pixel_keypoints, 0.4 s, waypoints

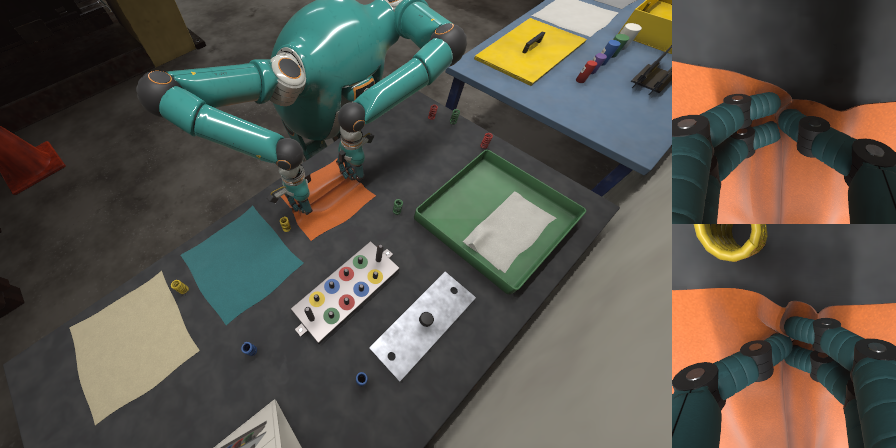R -103 -47 917, 4 49 87, -62 -67 40, 0, tips 0 -3 141, 12 8 144, -12 7 144. L 48 -153 975, 3 49 87, 62 67 -40, 0, tips 0 5 141, 12 -11 144, -12 -9 144. Base. Camera 777, -5 -51 -86

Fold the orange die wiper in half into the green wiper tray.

R457427469466469471462463472t500518489i500481491m500483492 L514376472517422472511414477t500481489i500518491m500517492 B500500500
